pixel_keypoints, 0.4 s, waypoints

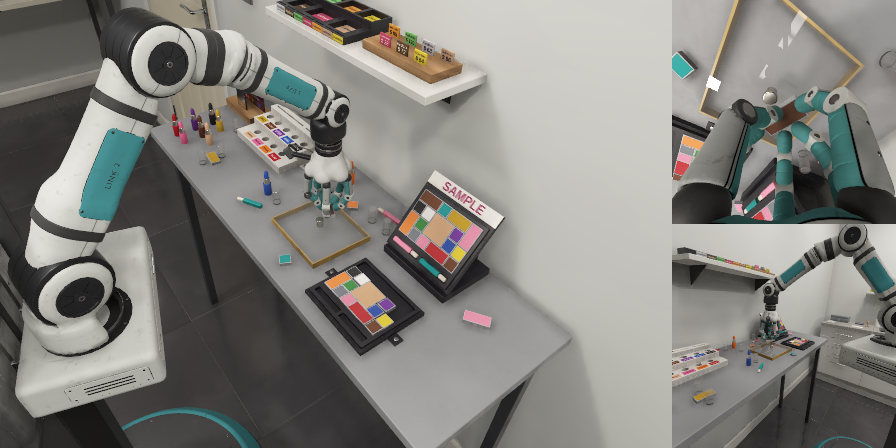R -18 -48 1168, -1 75 66, 97 -15 18, 18, tips 0 -16 146, 30 -9 146, 9 15 146, -10 15 145, -31 -9 146. Base. Camera 826, 0 -74 -67

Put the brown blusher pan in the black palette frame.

R528463423521529428530524431t500505498i494502499m498494497r502496498l506502498
